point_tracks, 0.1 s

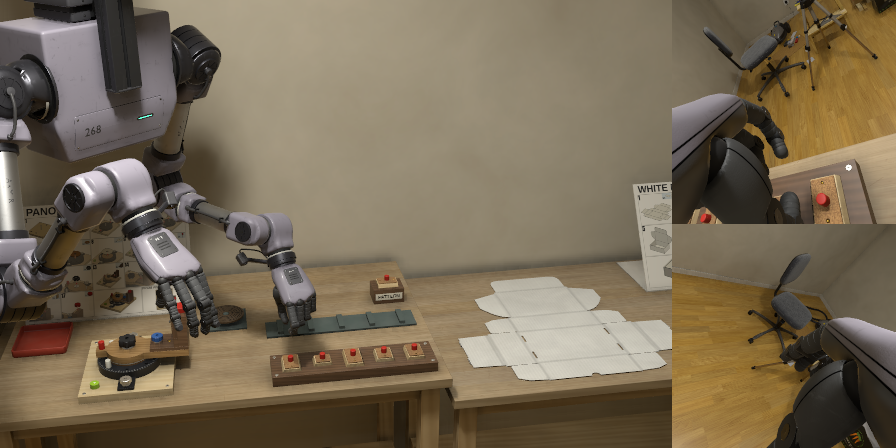R -239 139 1338, 3 92 38, 76 23 -61, 96, tips 15 -12 123, 26 105 124, 5 106 125, -16 106 122, -40 102 103. L -100 230 1856, 3 92 38, -47 -32 82, 18, tips 15 -23 109, 23 -70 110, 5 -43 74, -11 -40 66, -27 -38 59. Base. Camera 1879, -2 -92 -38
0: (176.1, 241.3, 1.292)
1: (160.3, 300.2, 1.373)
2: (208.0, 322.0, 1.303)
3: (0.015, -0.012, 0.123)
4: (0.026, 0.105, 0.124)
5: (0.005, 0.106, 0.125)
6: (-0.016, 0.106, 0.122)
7: (-0.040, 0.102, 0.103)
10: (286.6, 278.7, 1.810)
11: (285.7, 324.2, 1.872)
12: (293.2, 331.7, 1.840)
13: (0.015, -0.023, 0.109)
14: (0.023, -0.070, 0.110)
15: (0.005, -0.043, 0.074)
16: (-0.011, -0.040, 0.066)
17: (-0.027, -0.038, 0.059)
base: (0.000, 0.000, 0.000)

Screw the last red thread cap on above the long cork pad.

0: (176.1, 241.2, 1.292)
1: (160.3, 300.2, 1.374)
2: (208.0, 321.9, 1.303)
10: (286.2, 264.1, 1.797)
11: (283.7, 309.1, 1.865)
12: (294.0, 319.1, 1.822)
13: (0.015, -0.012, 0.113)
14: (0.024, -0.080, 0.113)
17: (-0.027, -0.037, 0.059)
